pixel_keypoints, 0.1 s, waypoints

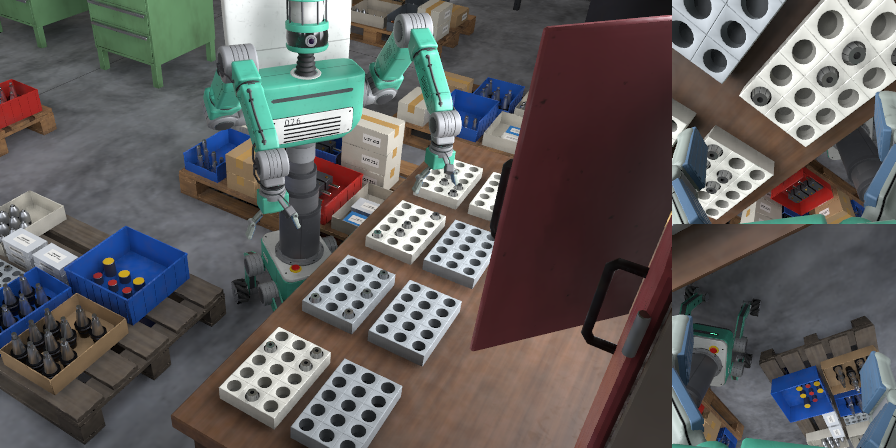R -170 22 1820, -4 80 60, -92 21 -34, 116. L 299 -110 2028, -4 80 60, -92 21 -34, 116. Base. Camera 2100, 4 -80 -60

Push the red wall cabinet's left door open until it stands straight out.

R436456500460503500413519500 L603394500578451500616438500 B593560488
